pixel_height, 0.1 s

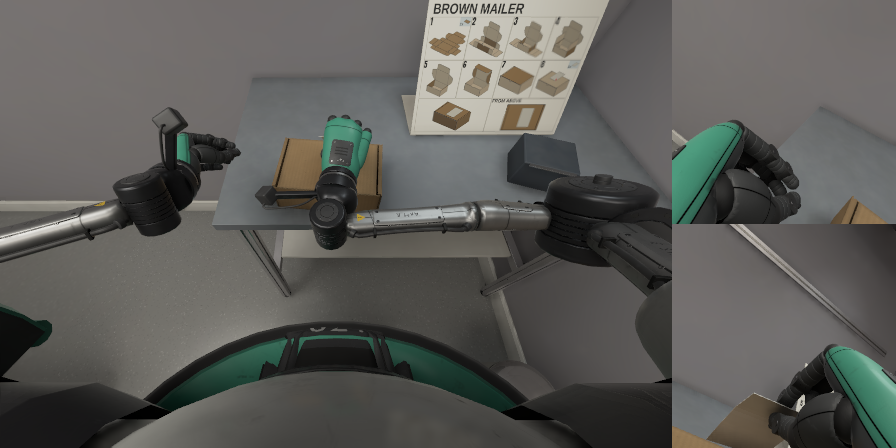R 7 344 396, 8 60 80, 15 -80 58, 0, tips 16 42 124, 17 52 125, 7 45 63, -10 43 56, -22 42 51. L -208 361 376, 50 59 63, 76 4 -65, 1, tips 15 -38 124, 21 -54 126, 4 -54 125, -12 -53 122, -27 -56 110. Base. Head 0 57. Camera 514, 0 87 50, 100 0 0

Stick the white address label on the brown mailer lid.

R338140159499504505500t502512495i502487495m500500501r500500500l501499500 L238148154500516513499t500496500i500504500m500503500r500502500l500502500 B500500500
